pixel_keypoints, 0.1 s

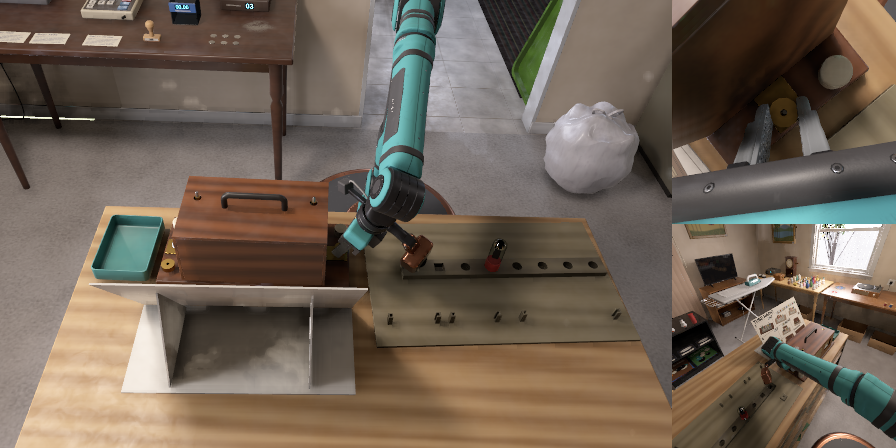R 13 48 1211, -45 46 77, 46 -62 64, 25. Camera 954, 5 -69 -72

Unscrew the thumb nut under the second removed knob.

R534474523507540503504521499
